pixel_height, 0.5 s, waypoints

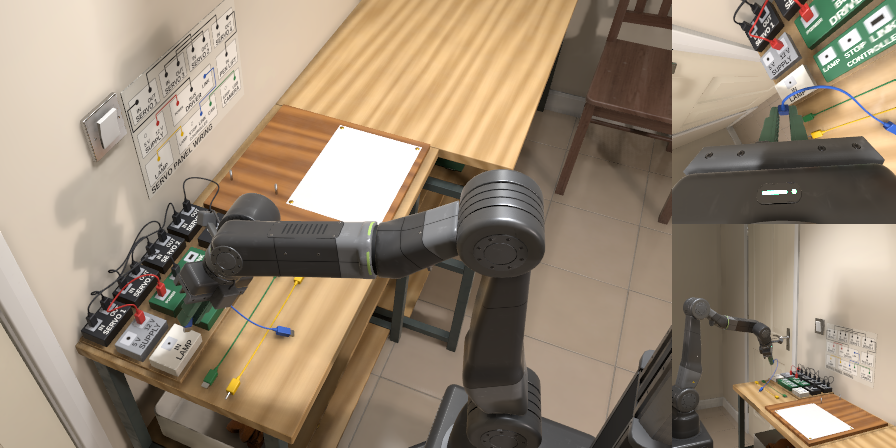R -233 914 657, -50 86 -12, 69 48 55, 14. Base. Camera 1045, 0 72 69, 100 -1 0

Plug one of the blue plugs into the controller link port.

R209268115552471506486 B500500500
